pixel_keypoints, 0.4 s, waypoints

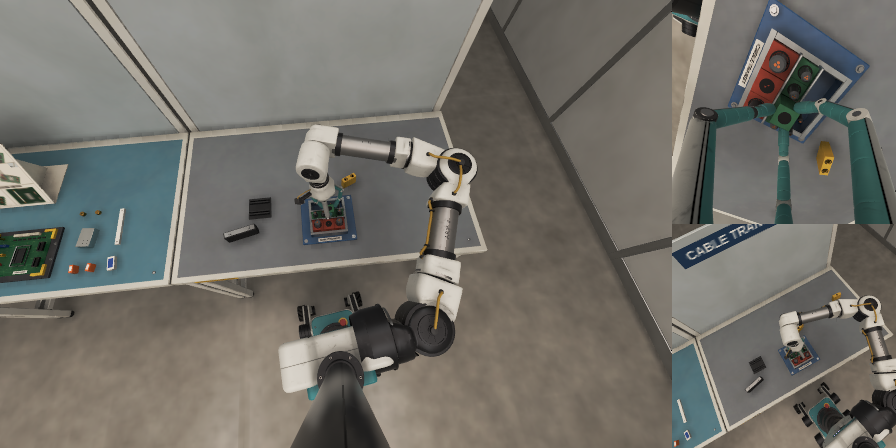R -23 -55 919, 12 35 93, -10 -93 36, 29, tips 0 -19 198, 19 10 199, -20 11 199. Base. Camera 944, 0 -36 -93

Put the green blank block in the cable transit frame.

R486453502492483505491470499t500501500i492497498m508497498 B500500500
